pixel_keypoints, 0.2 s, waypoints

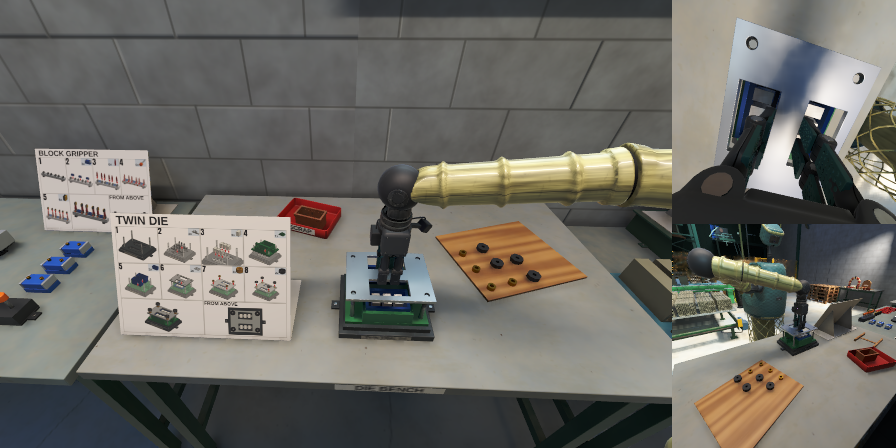R 124 113 695, 0 79 61, -4 61 -79, 33. Base. Camera 659, 0 -79 -62

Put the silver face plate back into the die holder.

R556510498550560488552576508 B500500500
